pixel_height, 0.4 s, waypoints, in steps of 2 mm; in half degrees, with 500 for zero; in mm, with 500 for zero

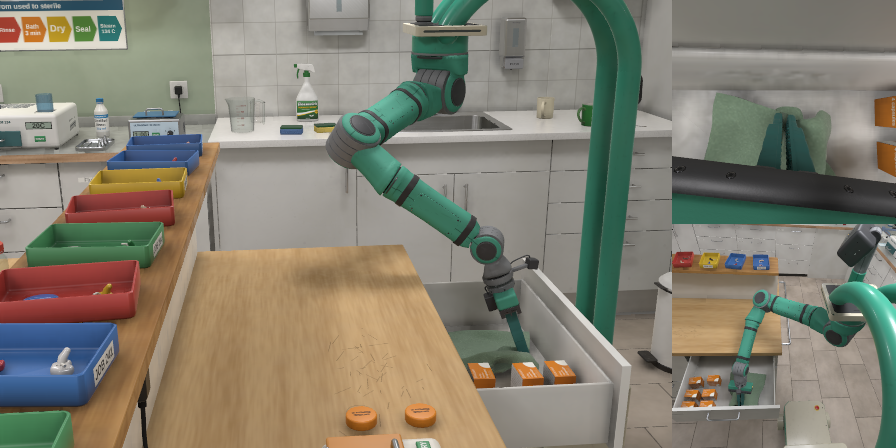R 430 813 1624, 34 94 -4, -7 -2 -100, 7. Camera 1507, 0 29 96, 100 1 0

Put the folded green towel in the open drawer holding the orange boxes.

R521349345500500500534
